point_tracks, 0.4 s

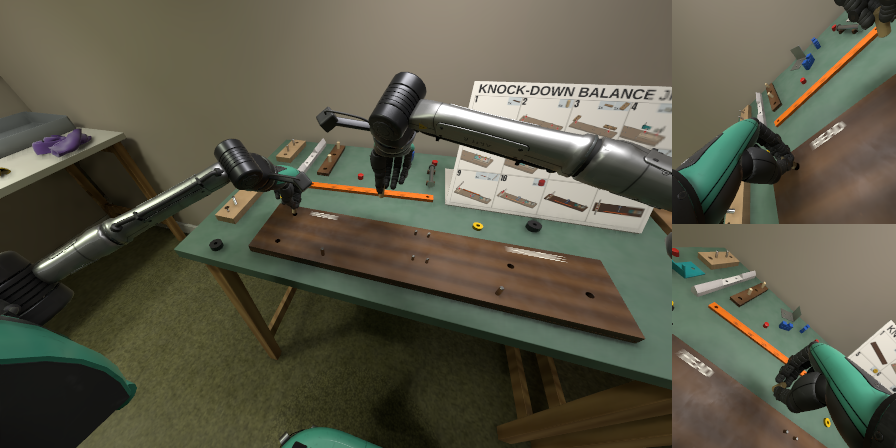R 97 -84 524, 5 72 69, 22 -68 70, 5, tips 15 38 124, 21 57 125, 4 58 125, -12 51 122, -27 53 109. L -106 -49 598, 2 62 78, -31 75 -59, 0, tips 16 -45 123, 22 -50 125, 3 -60 127, -12 -49 122, -27 -51 109. Base. Head 18 36. Camera 432, -4 -72 -69
0: (384.9, 129.7, 0.441)
1: (379.0, 187.5, 0.515)
2: (380.0, 181.1, 0.532)
3: (0.015, 0.038, 0.124)
4: (0.021, 0.057, 0.125)
5: (0.004, 0.058, 0.125)
6: (-0.012, 0.051, 0.122)
7: (-0.027, 0.053, 0.109)
10: (283.4, 164.0, 0.504)
11: (290.7, 206.2, 0.592)
12: (294.1, 200.6, 0.603)
13: (0.016, -0.045, 0.123)
14: (0.022, -0.050, 0.125)
15: (0.003, -0.060, 0.127)
16: (-0.012, -0.049, 0.122)
17: (-0.027, -0.051, 0.109)
base: (0.000, 0.000, 0.000)
head: (0.314, 0.628)

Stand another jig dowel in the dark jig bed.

0: (384.9, 129.7, 0.440)
1: (379.1, 186.9, 0.516)
2: (380.0, 181.7, 0.530)
3: (0.014, 0.040, 0.124)
4: (0.021, 0.055, 0.125)
5: (0.004, 0.056, 0.124)
10: (284.0, 166.5, 0.508)
11: (291.2, 208.0, 0.596)
12: (294.5, 202.4, 0.608)
13: (0.018, -0.063, 0.115)
14: (0.020, -0.042, 0.121)
15: (0.005, -0.048, 0.122)
